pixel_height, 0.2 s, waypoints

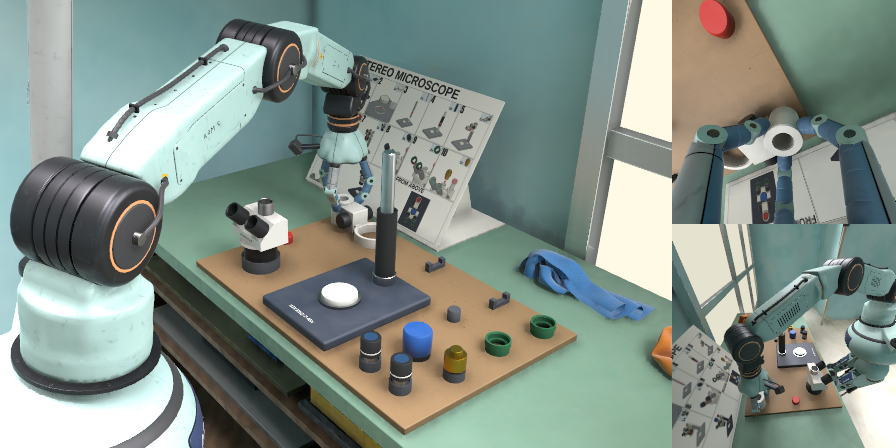R 17 642 1396, 0 100 0, 38 0 93, 37, tips 0 -26 145, 22 11 144, -24 15 145. Base. Camera 701, 0 44 90, 100 -1 0

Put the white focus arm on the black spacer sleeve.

R341193072500500500485t500524488i470485481m532480479
